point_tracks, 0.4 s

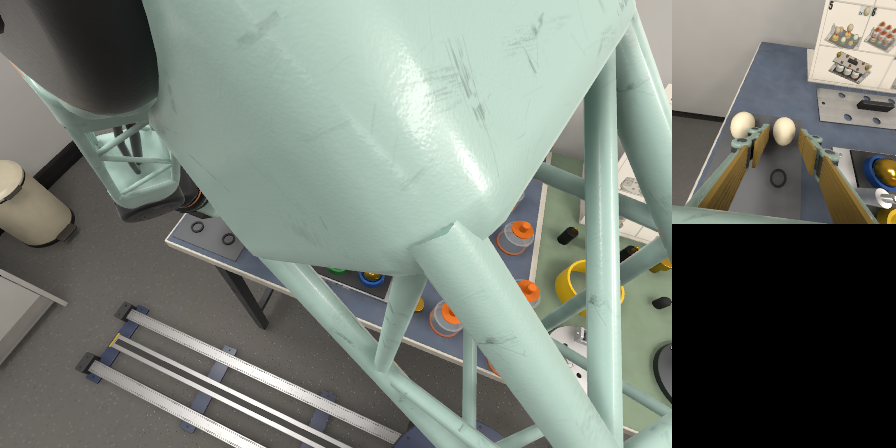R -181 -92 810, 25 -11 96, 92 33 -20, 58. Base. Camera 680, 0 -52 -86
0: (227.9, 182.6, 0.695)
1: (241.2, 177.4, 0.818)
2: (271.1, 187.8, 0.802)
base: (0.000, 0.000, 0.000)

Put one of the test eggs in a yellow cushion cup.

0: (230.1, 182.3, 0.702)
1: (242.9, 177.1, 0.825)
2: (272.6, 187.5, 0.810)
